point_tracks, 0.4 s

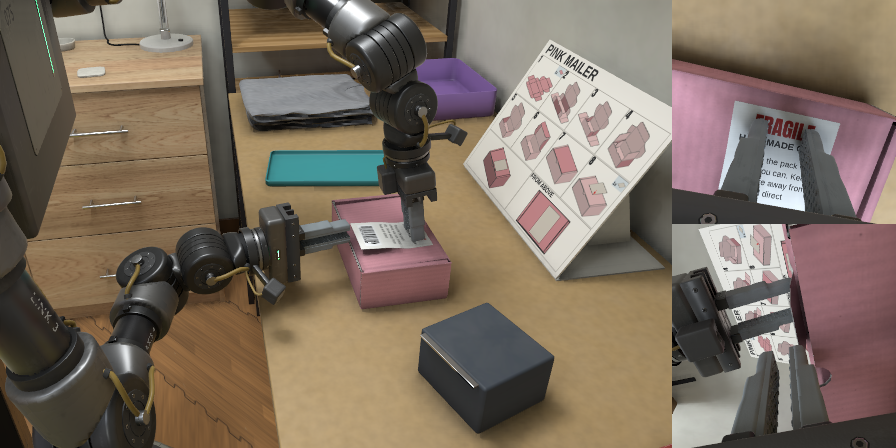R 7 12 934, 93 -19 32, 0 85 52, 10. L 122 4 961, 14 83 54, 20 51 -84, 25. Base. Camera 585, 0 -85 -52
0: (263.6, 247.0, 0.896)
1: (339.8, 222.6, 0.926)
2: (339.7, 239.3, 0.941)
10: (406.9, 158.0, 0.896)
11: (417.4, 233.4, 0.942)
12: (408.6, 218.6, 0.980)
base: (0.000, 0.000, 0.000)

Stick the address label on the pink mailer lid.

0: (235.8, 240.9, 0.820)
1: (319.8, 214.9, 0.850)
2: (319.9, 233.1, 0.866)
10: (407.0, 160.5, 0.899)
11: (417.0, 235.6, 0.945)
12: (408.2, 220.7, 0.983)
